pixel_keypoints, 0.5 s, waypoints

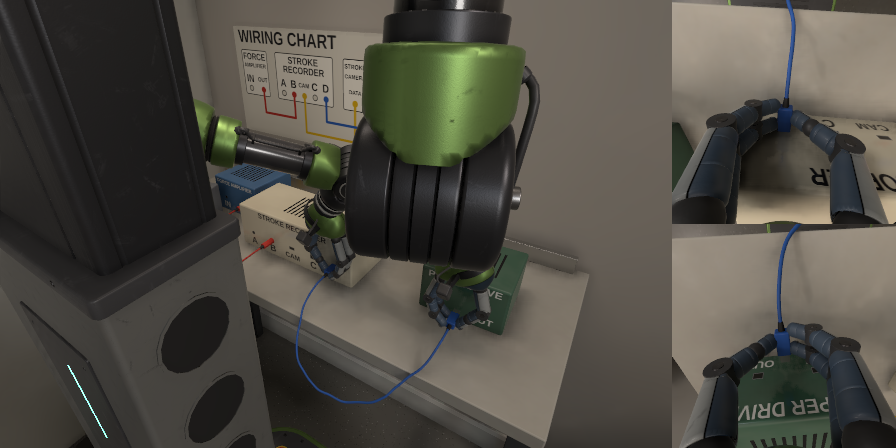R 200 162 703, -2 84 55, -84 -31 44, 10, tips 0 -15 144, 12 12 146, -12 12 146. L -12 91 831, 6 86 50, -80 -26 55, 10, tips 0 15 144, 12 -12 146, -12 -12 145. Base. Camera 561, -2 -85 -52

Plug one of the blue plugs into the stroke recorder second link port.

R627557500619642503609635497t500521491i500480490m500482492 L488489497486562499499570494t500504500i500496500m500496500 B500500500
